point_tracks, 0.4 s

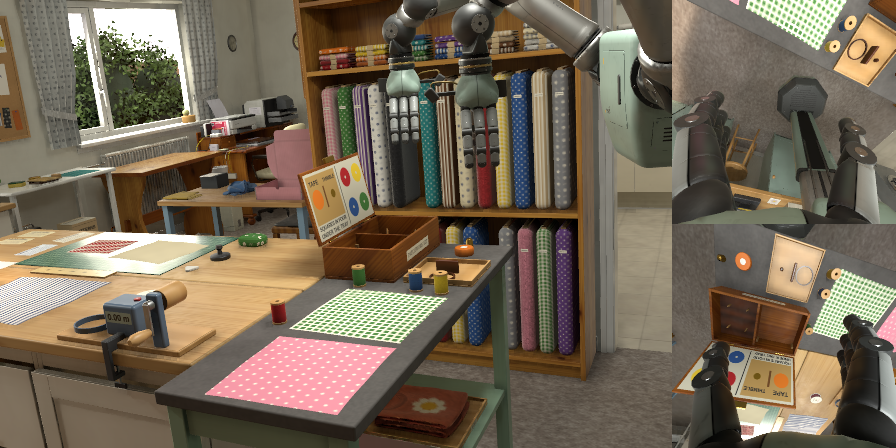R 167 -213 1620, 10 97 23, -15 24 -96, 126, tips 0 -75 145, 23 74 147, 0 74 147, -23 74 147. L 271 -134 1300, 10 97 23, 15 -24 96, 126, tips 0 76 145, 23 -74 147, 0 -74 147, -23 -74 147. Base. Camera 526, -10 -97 -23
0: (402.0, 80.3, 1.593)
1: (407.6, 128.7, 1.690)
2: (404.3, 135.9, 1.550)
3: (0.000, -0.075, 0.145)
4: (0.023, 0.074, 0.147)
5: (0.000, 0.074, 0.147)
6: (-0.023, 0.074, 0.147)
10: (475.5, 87.3, 1.273)
11: (477.1, 146.5, 1.370)
12: (480.9, 157.7, 1.230)
13: (0.000, 0.076, 0.145)
14: (0.023, -0.074, 0.147)
15: (0.000, -0.074, 0.147)
16: (-0.023, -0.074, 0.147)
base: (0.000, 0.000, 0.000)

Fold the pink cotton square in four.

0: (401.6, 80.5, 1.589)
1: (407.2, 128.8, 1.687)
2: (403.8, 136.3, 1.547)
10: (475.1, 88.0, 1.269)
11: (476.8, 147.1, 1.367)
12: (480.5, 158.7, 1.227)
base: (0.038, 0.078, 0.005)
